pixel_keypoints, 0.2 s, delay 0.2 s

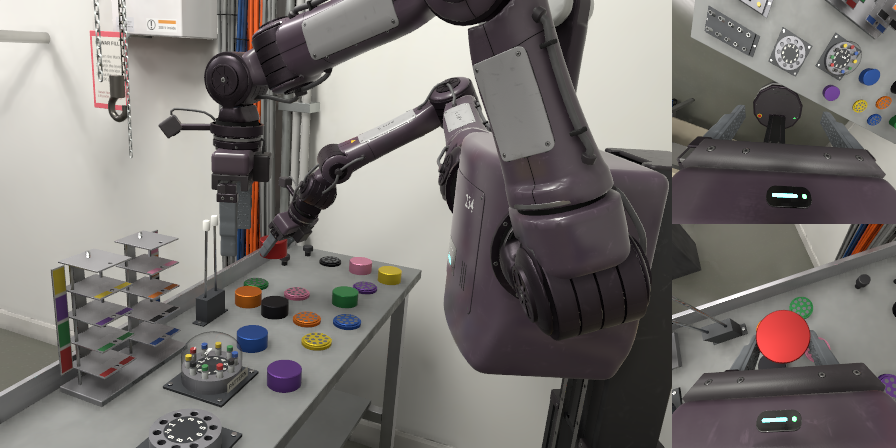R -148 57 1416, -52 62 59, 61 -20 76, 66. L -138 12 807, -5 96 29, 1 -29 96, 110. Base. Camera 1424, 6 -96 -29

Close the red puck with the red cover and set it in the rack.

R448496436410555426427540430 L401384501 B500500500
